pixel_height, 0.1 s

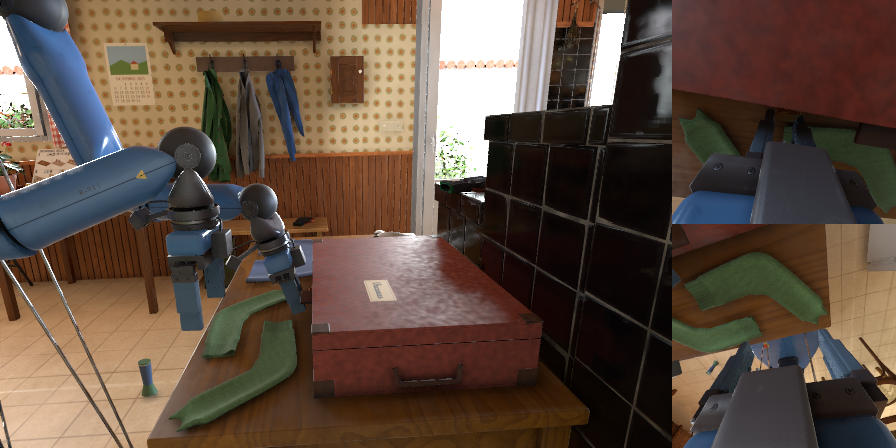R -204 251 516, 0 100 0, 0 0 -100, 94. L -86 345 709, 30 95 2, 7 0 -100, 28. Base. Camera 388, -1 24 97, 100 2 0

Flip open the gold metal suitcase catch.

R204303137 L296301045500500511473
